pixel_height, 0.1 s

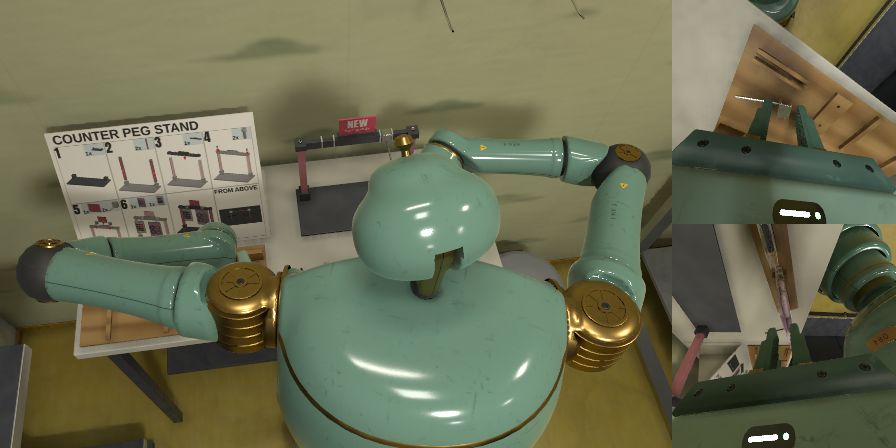R 122 1058 616, -32 93 -18, 46 -1 -89, 18. L -225 1196 537, 0 100 0, -90 0 -44, 32. Base. Camera 1232, 0 86 51, 100 0 0

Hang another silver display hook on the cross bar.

R398228174 L231293036500500500468 B500500500
